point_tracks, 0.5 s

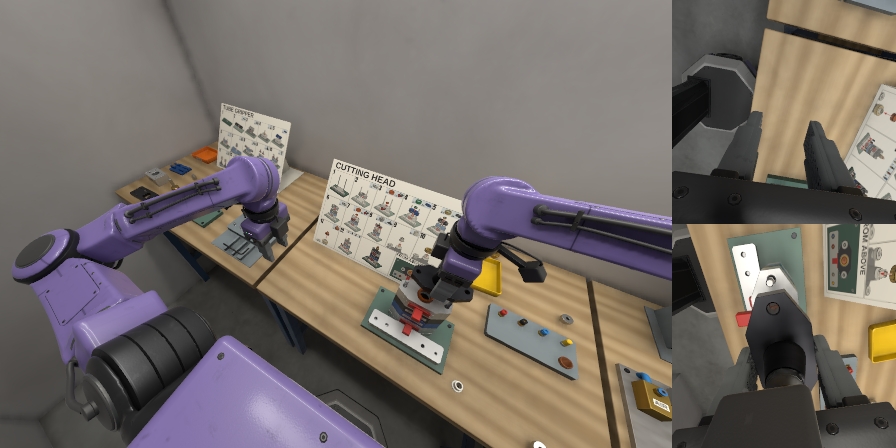R 217 117 456, 0 68 74, 48 -65 59, 56. L -151 61 557, 0 68 73, 49 -64 59, 42. Base. Camera 651, 0 -68 -73
0: (467.2, 244.8, 0.368)
1: (437.6, 296.0, 0.434)
2: (445.2, 266.2, 0.479)
10: (263.2, 213.2, 0.469)
11: (282.3, 239.0, 0.576)
12: (266.2, 256.6, 0.539)
base: (0.000, 0.000, 0.000)

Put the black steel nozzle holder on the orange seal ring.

0: (465.8, 243.2, 0.368)
1: (437.2, 292.1, 0.438)
2: (443.7, 267.1, 0.476)
10: (261.9, 213.0, 0.470)
11: (281.3, 238.9, 0.577)
12: (265.1, 256.4, 0.540)
base: (-0.015, 0.000, -0.051)
